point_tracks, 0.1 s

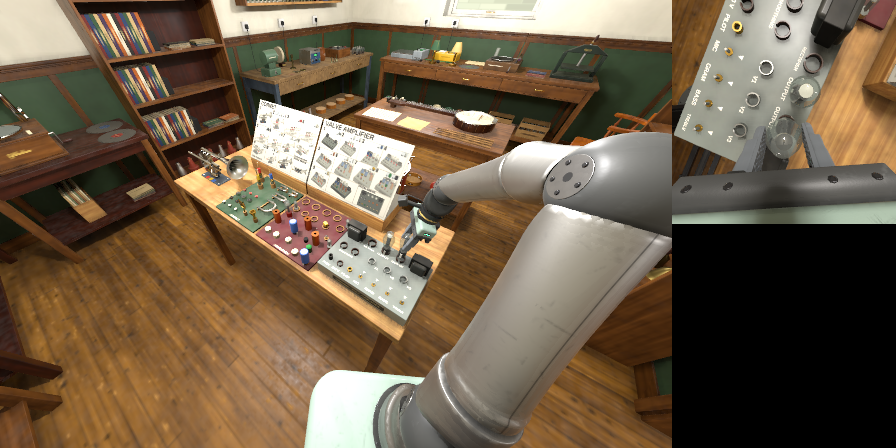R 227 57 722, -26 64 72, 14 -72 68, 40. Head 5 46. Camera 718, 0 -70 -72
0: (426.0, 216.0, 0.635)
1: (406.1, 248.0, 0.702)
2: (404.7, 233.6, 0.743)
head: (0.079, 0.799)

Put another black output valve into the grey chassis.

0: (424.7, 218.4, 0.644)
1: (405.1, 248.8, 0.714)
2: (403.9, 236.3, 0.749)
head: (0.077, 0.799)
